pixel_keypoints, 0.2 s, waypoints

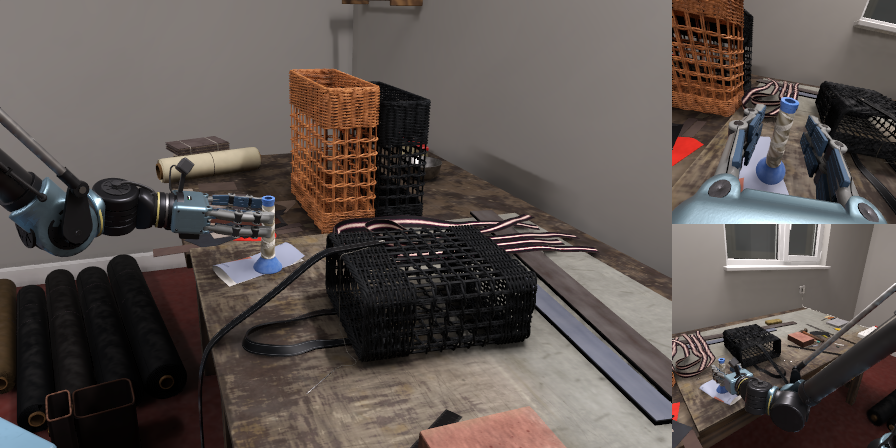R -146 -14 1094, 93 6 36, 30 40 -86, 60. Camera 496, 1 -93 -36

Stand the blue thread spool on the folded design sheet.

R332477484396471485402497484
